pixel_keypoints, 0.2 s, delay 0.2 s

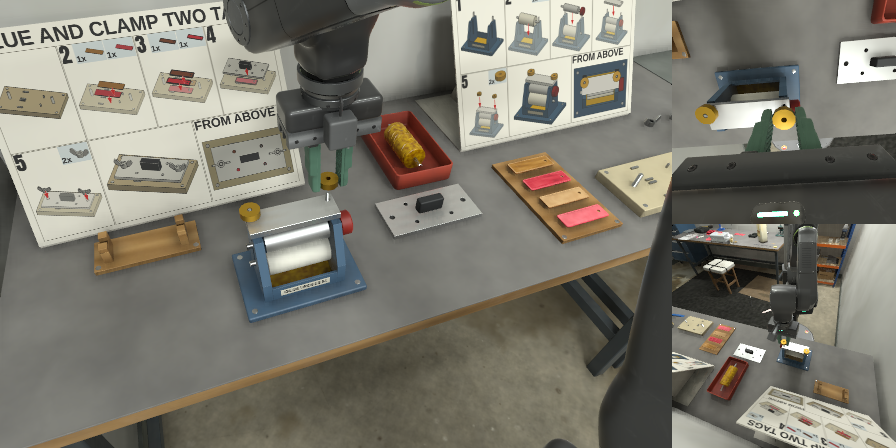R -10 -59 583, -3 69 73, 94 -23 26, 26. Base. Camera 535, 2 -69 -72

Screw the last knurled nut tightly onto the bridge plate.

R493309506483435511499430500 B500500500
